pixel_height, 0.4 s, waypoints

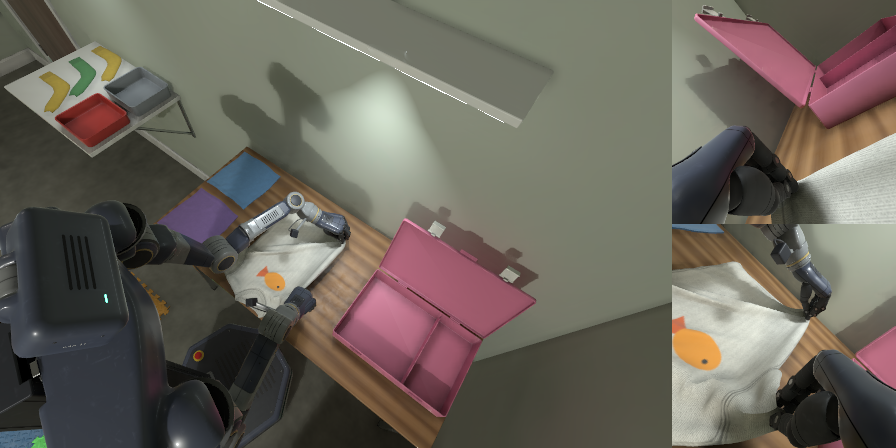R -65 1065 296, 1 100 2, 46 -2 89, 0, tips 15 37 125, 22 51 126, 4 51 125, -12 47 122, -28 49 109. L 85 1104 554, 44 89 -14, -84 46 27, 0, tips 13 -47 123, 20 -45 124, 4 -50 125, -12 -47 122, -28 -49 109. Base. Camera 1161, 5 87 49, 100 -6 0

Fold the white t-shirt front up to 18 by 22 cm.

R302311069501504499500t505536481i497479490m501490494r500500500l500500500 L339239040500500499500t507471484i498515493m501511494r500499500l500499500 B500500500
